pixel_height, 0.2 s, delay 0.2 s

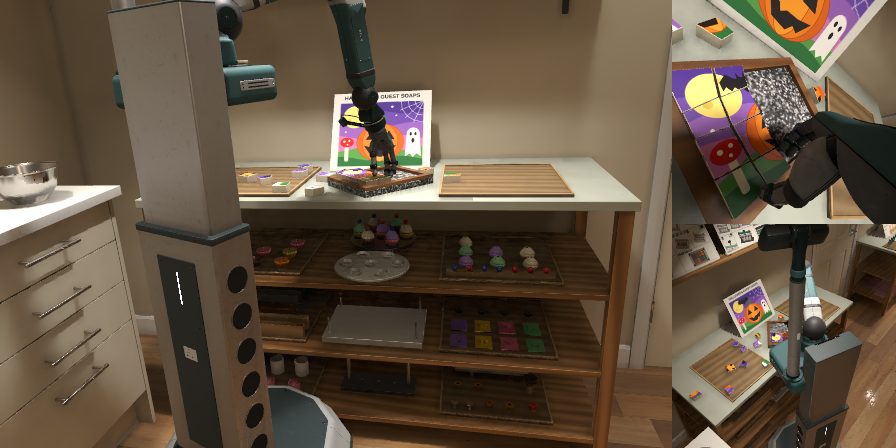R 117 344 1548, -8 96 -28, 63 27 73, 52, tips 15 13 124, 21 80 125, 4 81 125. Base. Camera 402, -2 31 95, 100 6 0

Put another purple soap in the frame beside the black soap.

R372164081501495500501t500499500i500500500m500500500 B500500500
